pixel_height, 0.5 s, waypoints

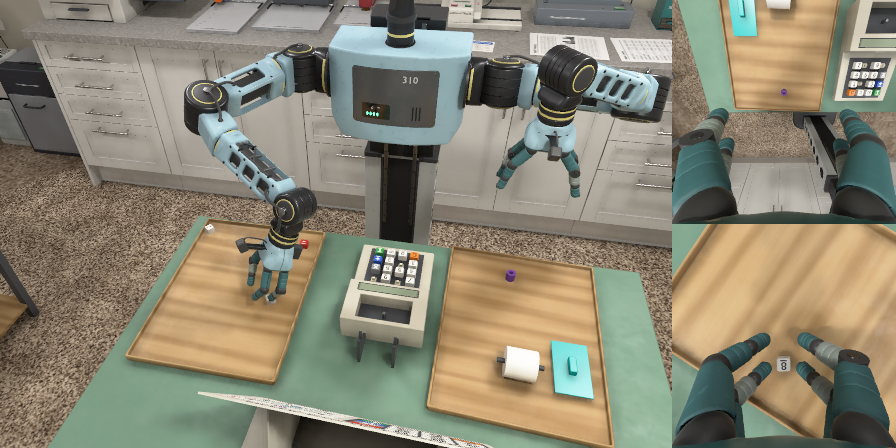R -194 855 776, -40 90 -15, -35 0 94, 27, tips 19 -22 131, 19 22 131, -19 22 131, -19 -22 131. L 358 609 806, 0 100 0, -97 0 24, 112, tips 19 66 131, 19 -66 131, -19 -66 131, -19 66 131. Base. Camera 909, -2 66 75, 100 4 0

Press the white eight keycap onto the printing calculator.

R262294031500500500499t500500500i500500500m500500500r500500500 L537180300 B500500500
